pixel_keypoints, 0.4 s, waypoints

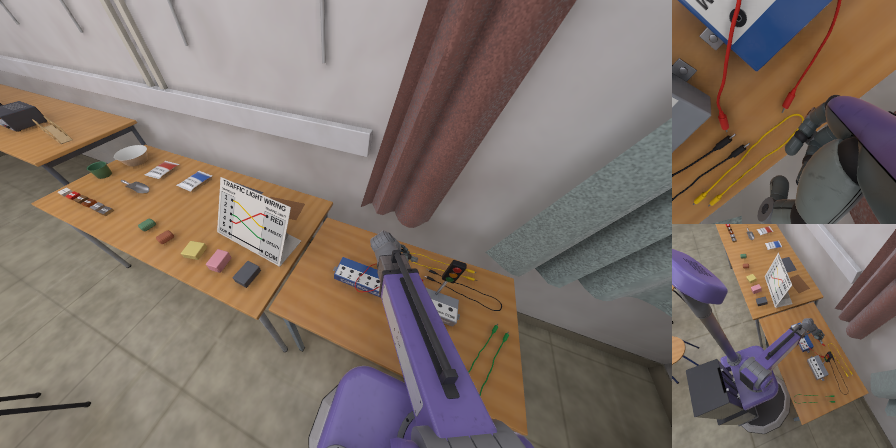R 310 147 909, 93 27 24, -28 12 95, 9, tips 17 28 104, 17 68 106, 7 37 86, -8 32 79, -18 32 70. Base. Head 23 49. Camera 926, 0 -66 -75

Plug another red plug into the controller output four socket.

R548541504574545530571547514t500500500i500499499m500500500r500500500l500500501 B500500500 E500500
